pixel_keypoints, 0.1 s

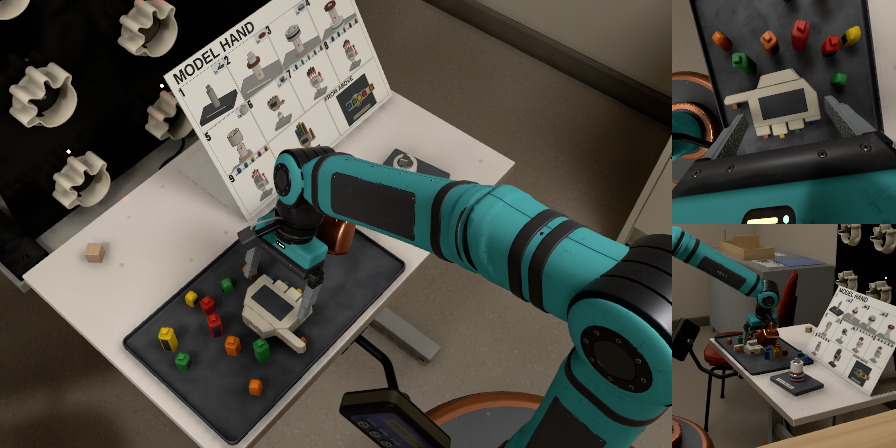R -95 106 1197, -25 78 58, -75 -53 39, 107. Camera 1089, -1 -58 -81

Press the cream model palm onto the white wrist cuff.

R456512500469631500413565500
